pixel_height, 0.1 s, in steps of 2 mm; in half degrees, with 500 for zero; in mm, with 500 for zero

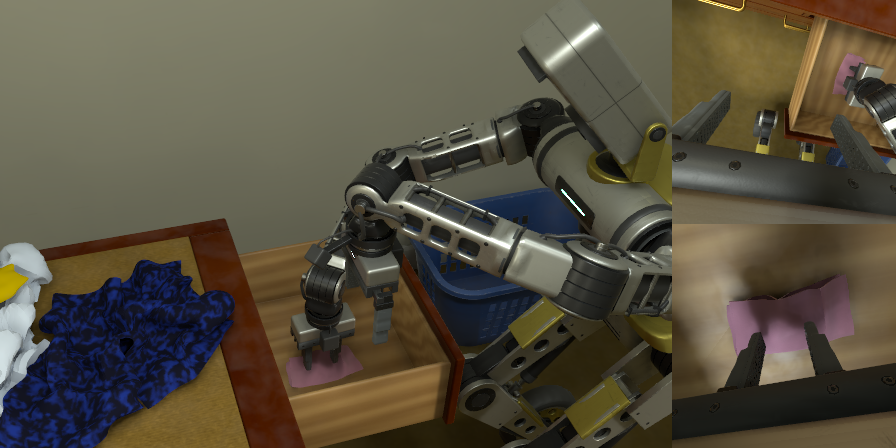R 3 1217 1111, -2 100 6, 93 0 36, 44. L 66 862 890, 0 100 0, -31 0 95, 110. Camera 1802, 2 62 78, 100 -3 0

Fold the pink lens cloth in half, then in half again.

R322360286498498499500 L365306470
